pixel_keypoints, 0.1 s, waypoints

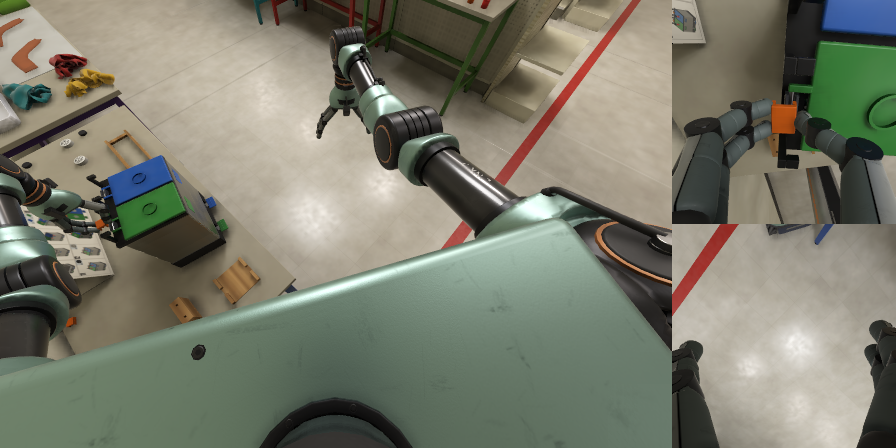R 26 -301 735, 0 53 85, -100 7 -4, 126, tips 0 -84 140, 12 82 142, -12 83 141. L -687 -2 650, 0 42 91, 83 -51 24, 17, tips 0 17 145, 12 -17 146, -12 -17 146. Base. Camera 921, 0 -41 -91

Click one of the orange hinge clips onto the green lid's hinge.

R508307498529360498485364499t500500500i500500500m500501500 L223464510273492506264498511t500485493i500512496m500512496 B500501500
